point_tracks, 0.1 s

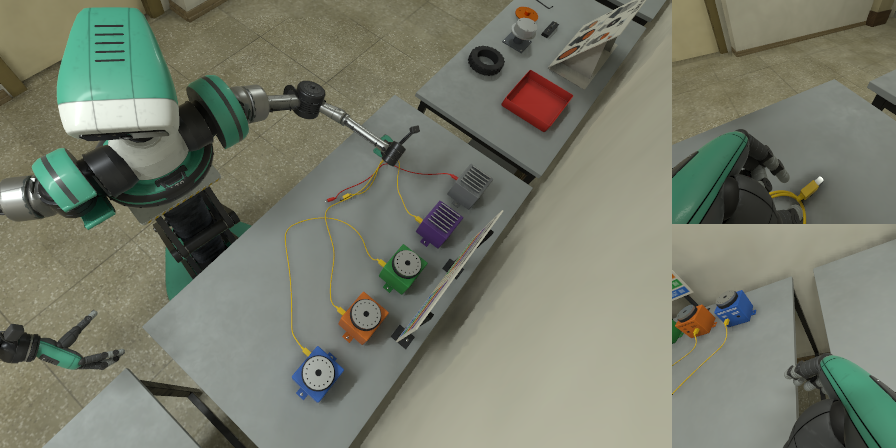R -573 274 945, 47 -31 82, 57 82 -1, 96, tips 15 -12 123, 21 106 124, 4 106 125, -13 107 122, -28 104 102. L 221 -272 1418, 45 17 87, 58 69 -43, 15, tips 15 -26 124, 15 -68 126, 6 -44 74, -10 -40 66, -21 -39 60. Base. Camera 1207, 9 -43 -90
0: (52.5, 363.0, 0.846)
1: (91.7, 313.9, 0.946)
2: (117.9, 352.4, 0.944)
3: (0.015, -0.012, 0.123)
4: (0.021, 0.106, 0.124)
5: (0.004, 0.106, 0.125)
6: (-0.013, 0.107, 0.122)
7: (-0.028, 0.104, 0.102)
10: (383.2, 138.4, 1.313)
11: (397.2, 153.0, 1.410)
12: (391.2, 147.4, 1.425)
13: (0.015, -0.026, 0.124)
14: (0.015, -0.068, 0.126)
15: (0.006, -0.044, 0.074)
16: (-0.010, -0.040, 0.066)
17: (-0.021, -0.039, 0.060)
base: (0.000, 0.000, 0.000)

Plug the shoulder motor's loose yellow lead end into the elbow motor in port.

0: (52.7, 363.0, 0.846)
1: (91.8, 314.0, 0.946)
2: (118.0, 352.4, 0.945)
10: (387.1, 142.2, 1.326)
11: (398.3, 153.1, 1.432)
12: (392.0, 147.3, 1.442)
13: (0.014, -0.026, 0.125)
